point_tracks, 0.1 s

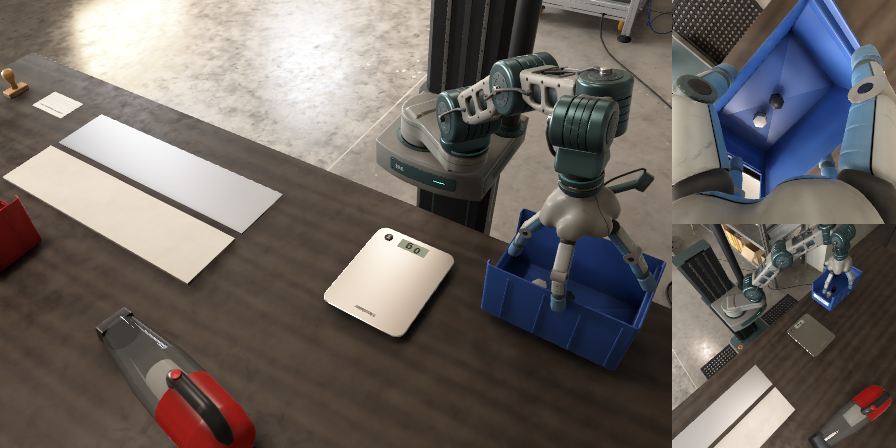R 381 66 936, 22 75 62, -56 62 -55, 145, tips 0 -81 158, 103 0 153, 0 83 158, -101 0 154. Camera 883, -6 -70 -71
0: (578.8, 206.0, 0.862)
1: (592.9, 232.0, 0.982)
2: (557.4, 300.4, 0.891)
3: (0.000, -0.081, 0.158)
4: (0.103, 0.000, 0.153)
5: (0.000, 0.083, 0.158)
6: (-0.101, 0.000, 0.154)

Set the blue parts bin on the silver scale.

0: (578.6, 205.4, 0.862)
1: (591.5, 234.2, 0.977)
2: (559.1, 296.6, 0.894)
3: (0.000, -0.061, 0.160)
4: (0.100, 0.000, 0.155)
5: (0.000, 0.050, 0.161)
6: (-0.097, 0.000, 0.156)
